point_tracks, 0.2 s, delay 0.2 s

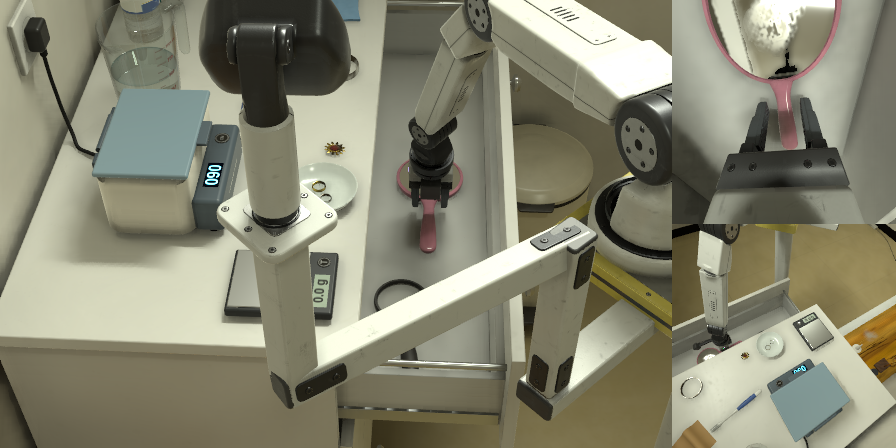R 155 -41 1743, 5 57 82, 100 3 -8, 36. Camera 1239, -4 -71 -71
0: (430.7, 152.9, 1.645)
1: (411.9, 198.0, 1.745)
2: (445.8, 198.9, 1.741)

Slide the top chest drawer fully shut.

0: (431.7, 127.2, 1.608)
1: (412.5, 174.8, 1.708)
2: (447.2, 175.7, 1.704)
